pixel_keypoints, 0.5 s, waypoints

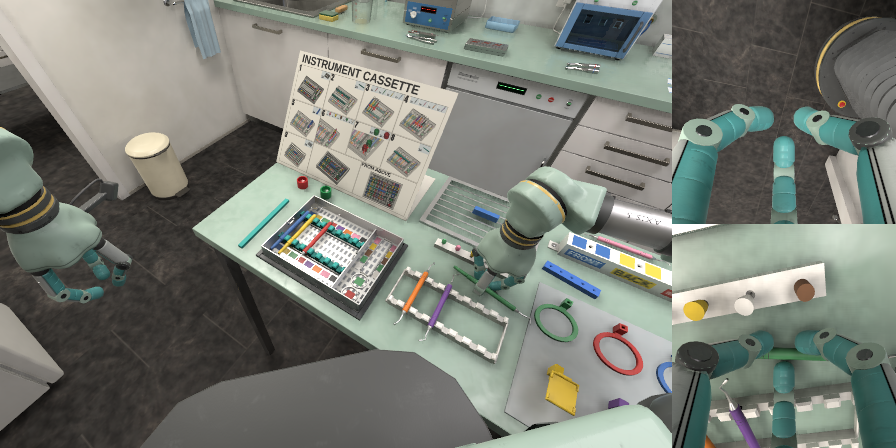R 305 120 630, 0 66 75, 26 73 -64, 21, tips 0 -18 147, 16 9 147, -16 9 146. L -363 89 481, 0 66 75, 99 -12 10, 20, tips 0 18 146, 16 -9 147, -15 -9 147. Base. Head -11 49. Camera 564, 0 -66 -75

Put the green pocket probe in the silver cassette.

R681541486647578492661608485t500500500i501500499m500500500 L215510500284580501254585500t500501501i499500500m500500500 B500500500
